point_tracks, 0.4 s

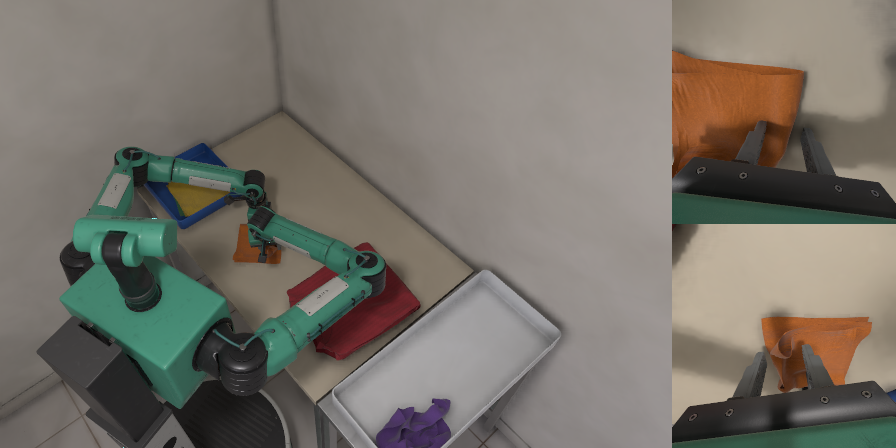R -216 76 1822, 0 39 92, -99 12 -6, 46. L -264 6 1934, 0 64 76, 9 -76 64, 45. Base. Camera 1543, 0 -61 -79
0: (265.2, 232.3, 1.711)
1: (279.4, 244.9, 1.823)
2: (259.4, 247.4, 1.820)
10: (255.8, 201.6, 1.843)
11: (261.2, 217.7, 1.955)
12: (257.9, 232.0, 1.914)
base: (0.000, 0.000, 0.000)

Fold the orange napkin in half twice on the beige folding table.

0: (266.2, 234.1, 1.733)
1: (278.3, 246.7, 1.845)
2: (262.2, 248.7, 1.842)
10: (255.8, 202.8, 1.847)
11: (261.2, 218.8, 1.960)
12: (257.9, 233.0, 1.918)
